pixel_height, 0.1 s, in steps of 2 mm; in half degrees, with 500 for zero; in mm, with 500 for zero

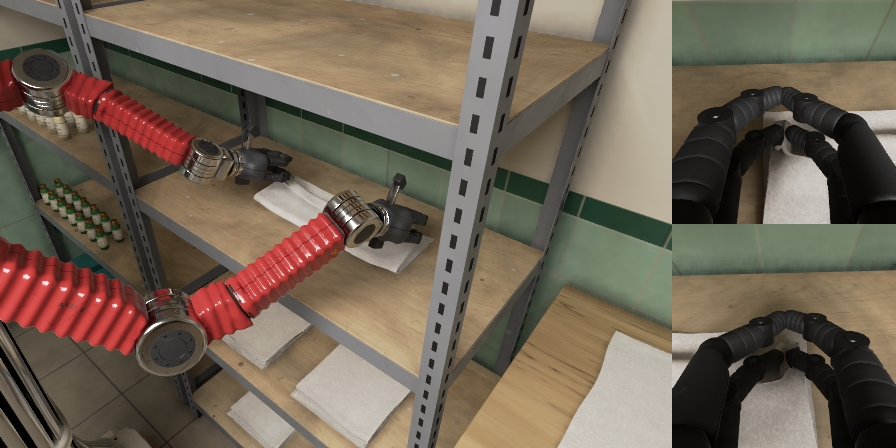R 156 563 797, 55 50 66, 77 0 -64, 0, tips 18 -3 146, 18 6 148, -18 8 147, -18 -8 146. L -125 558 1034, 65 39 66, 71 1 -70, 0, tips 18 3 147, 18 -6 148, -18 -7 147, -18 9 146. Camera 1580, 0 58 82, 100 0 0

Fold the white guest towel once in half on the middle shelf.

R414227498501500498500t500530478i500456465m500457467r500541469 L288170500501505498500t500469479i500544465m500543466r500458469
